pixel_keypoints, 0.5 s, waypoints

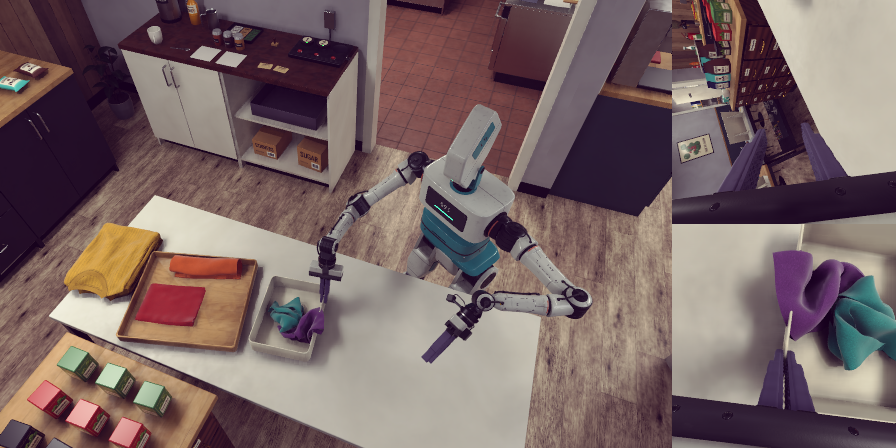R -50 306 1895, -8 87 48, -97 -17 14, 4. L 304 439 1524, -68 74 4, 40 32 86, 51. Base. Camera 1721, -1 -64 -77

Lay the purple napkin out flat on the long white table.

R512611460509647462506646462 L616658500 B500500500
